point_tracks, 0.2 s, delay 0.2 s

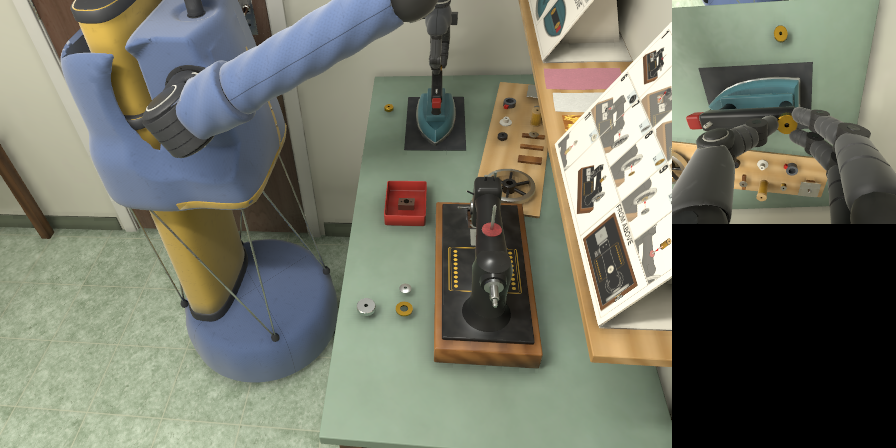R 286 -450 1654, 9 71 70, 24 -70 67, 15, tips 0 -19 176, 15 20 178, -15 18 177. Base. Camera 1801, -9 -71 -70
0: (437.6, 23.2, 1.569)
1: (435.6, 66.8, 1.642)
2: (437.1, 60.3, 1.665)
3: (0.000, -0.019, 0.176)
4: (0.015, 0.020, 0.178)
5: (-0.015, 0.018, 0.177)
base: (0.000, 0.000, 0.000)

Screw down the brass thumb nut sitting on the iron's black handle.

0: (436.1, 22.5, 1.570)
1: (432.3, 64.1, 1.651)
2: (437.8, 61.4, 1.658)
3: (0.000, -0.004, 0.170)
4: (0.015, 0.007, 0.174)
5: (-0.015, 0.010, 0.174)
